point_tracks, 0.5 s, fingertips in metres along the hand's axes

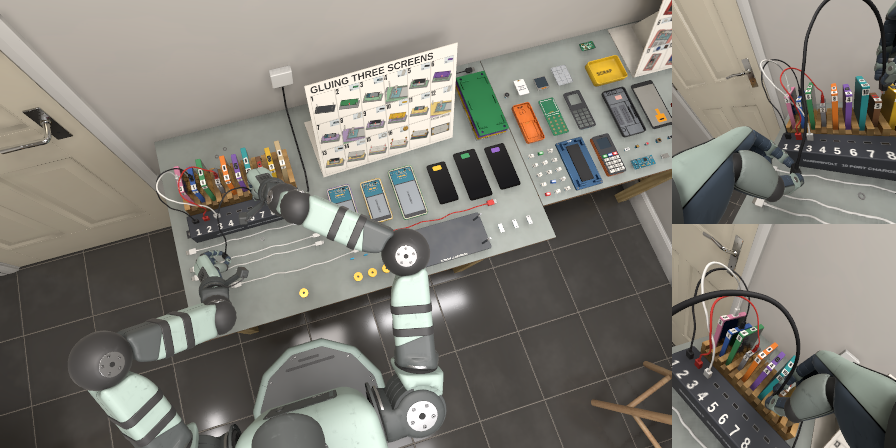R -203 -77 1095, -27 32 91, -38 -90 21, 1, tips 13 29 105, 13 47 106, 6 38 53, -8 36 47. L -284 82 1114, 26 -24 94, 84 54 -10, 5, tips 13 -27 105, 14 -50 106, 6 -38 52, -9 -37 46. Base. Camera 1253, 2 -26 -96
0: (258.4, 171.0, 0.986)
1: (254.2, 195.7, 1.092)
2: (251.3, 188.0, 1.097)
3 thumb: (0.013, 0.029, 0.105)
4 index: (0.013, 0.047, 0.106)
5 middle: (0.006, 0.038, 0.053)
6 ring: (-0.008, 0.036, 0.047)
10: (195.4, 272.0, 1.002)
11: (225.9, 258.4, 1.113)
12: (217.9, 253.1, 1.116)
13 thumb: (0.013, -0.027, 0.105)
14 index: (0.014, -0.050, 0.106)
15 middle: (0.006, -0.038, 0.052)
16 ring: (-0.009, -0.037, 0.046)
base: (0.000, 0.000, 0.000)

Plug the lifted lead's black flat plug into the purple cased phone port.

0: (241.8, 154.8, 0.993)
1: (237.0, 180.9, 1.098)
2: (234.4, 173.8, 1.102)
3 thumb: (0.014, 0.039, 0.102)
4 index: (0.015, 0.038, 0.103)
10: (201.3, 266.8, 1.035)
11: (230.1, 250.3, 1.144)
12: (223.5, 246.6, 1.146)
13 thumb: (0.015, -0.038, 0.101)
14 index: (0.015, -0.041, 0.102)
15 middle: (0.006, -0.038, 0.053)
